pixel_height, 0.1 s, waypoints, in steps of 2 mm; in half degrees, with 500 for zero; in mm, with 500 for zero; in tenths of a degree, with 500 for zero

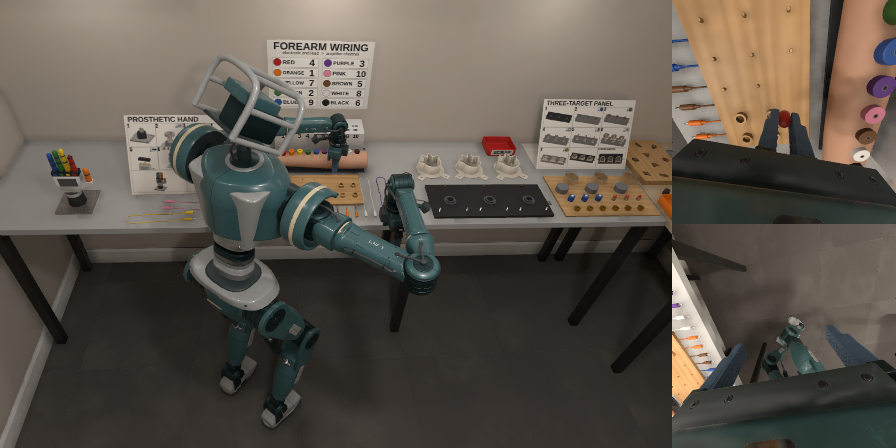R 239 1098 1060, 0 100 0, 15 0 -99, 110. L 75 1235 1555, 0 100 1, 22 -1 97, 15. Base. Camera 2120, 4 71 71, 100 -6 0

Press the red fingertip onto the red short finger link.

R389235511 L328161460500500500485 B500500500
